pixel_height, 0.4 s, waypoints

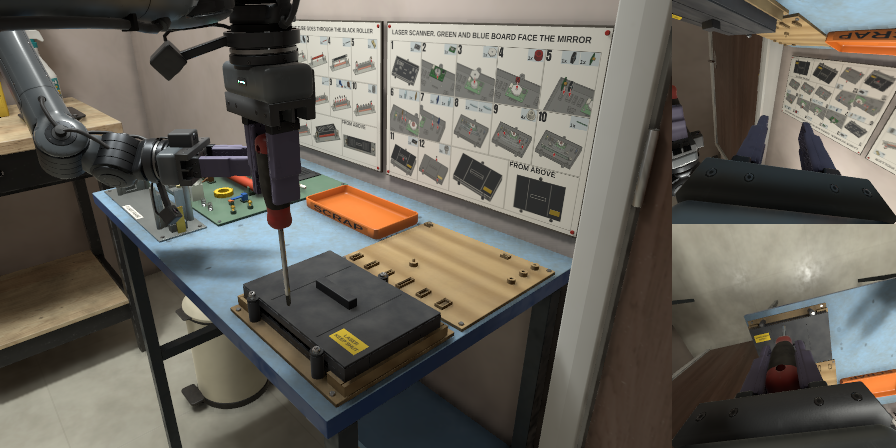R -69 177 493, 0 100 0, -58 0 82, 31. L -141 223 733, 99 0 -11, 11 0 99, 44. Base. Camera 385, -1 41 91, 100 3 0

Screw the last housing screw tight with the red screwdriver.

R267180207501411501469 L247159162 B500500500
